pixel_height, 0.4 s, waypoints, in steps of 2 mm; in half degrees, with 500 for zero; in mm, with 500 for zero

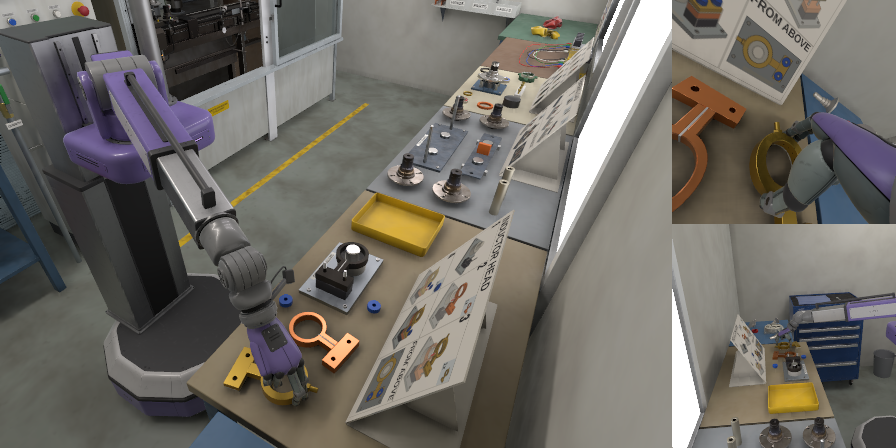R -67 707 419, -5 100 -1, 63 2 -77, 80, tips 13 2 123, 24 97 121, 6 96 123, -8 29 64, -17 31 56. Camera 1594, 3 62 78, 100 -4 0

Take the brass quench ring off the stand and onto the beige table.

R284379438500500501486t501515498i499493501m500490499r500500500l500500501
